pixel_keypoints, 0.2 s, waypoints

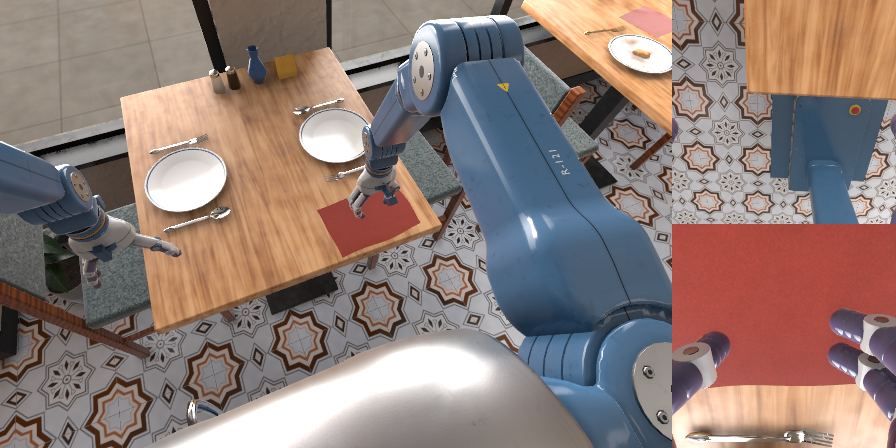R 92 -47 911, -1 51 86, -90 38 -23, 60, tips 0 -42 146, 12 35 147, -12 35 147. L -388 78 691, -1 50 86, 93 -32 19, 126, tips 0 75 145, 12 -74 147, -12 -74 147. Camera 1585, 1 -50 -86

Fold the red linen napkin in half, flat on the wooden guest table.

R539432518546467515522481518t500508499i500495499m500495499 L265515500
